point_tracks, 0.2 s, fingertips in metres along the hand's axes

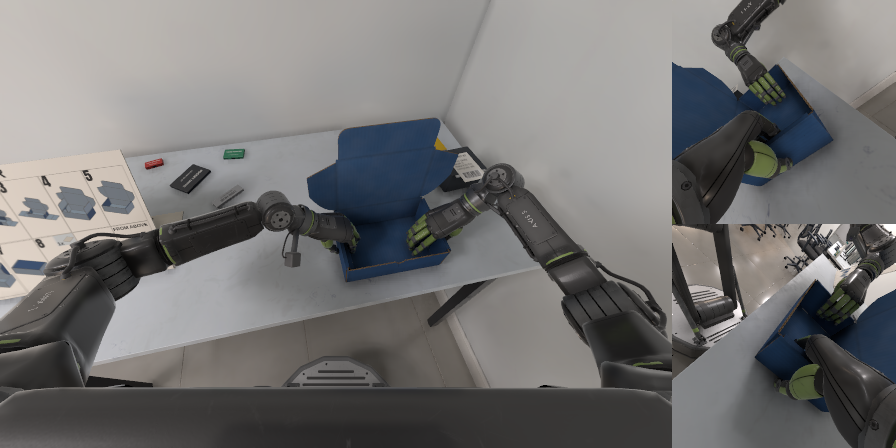R 266 54 697, 0 56 83, -96 25 -16, 55, tips 15 39 125, 23 109 123, 5 110 124, -15 109 121, -29 105 102. L 14 68 661, 15 54 83, -97 23 3, 20, tips 10 -36 125, 19 -72 129, 3 -68 128, -14 -67 123, -32 -89 109. Base. Head 0 55. Camera 1418, 0 -57 -82
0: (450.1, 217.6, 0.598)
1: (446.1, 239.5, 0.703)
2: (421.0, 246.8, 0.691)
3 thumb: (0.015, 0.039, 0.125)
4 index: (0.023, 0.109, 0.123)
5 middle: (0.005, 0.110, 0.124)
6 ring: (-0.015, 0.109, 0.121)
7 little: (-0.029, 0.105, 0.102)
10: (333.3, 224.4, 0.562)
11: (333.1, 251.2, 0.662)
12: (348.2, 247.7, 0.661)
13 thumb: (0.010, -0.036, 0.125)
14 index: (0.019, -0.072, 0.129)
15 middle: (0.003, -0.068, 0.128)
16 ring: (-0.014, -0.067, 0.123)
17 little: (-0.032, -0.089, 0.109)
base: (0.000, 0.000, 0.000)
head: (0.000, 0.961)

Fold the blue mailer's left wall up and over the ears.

0: (448.1, 220.9, 0.606)
1: (445.2, 242.4, 0.710)
2: (421.4, 249.7, 0.699)
3 thumb: (0.016, 0.040, 0.125)
4 index: (0.023, 0.108, 0.123)
5 middle: (0.005, 0.103, 0.129)
6 ring: (-0.016, 0.109, 0.121)
7 little: (-0.029, 0.106, 0.101)
10: (336.8, 223.9, 0.568)
11: (335.5, 250.9, 0.666)
12: (345.2, 248.9, 0.667)
13 thumb: (0.010, -0.054, 0.118)
14 index: (0.019, -0.073, 0.129)
15 middle: (0.003, -0.057, 0.125)
16 ring: (-0.014, -0.056, 0.121)
17 little: (-0.031, -0.086, 0.110)
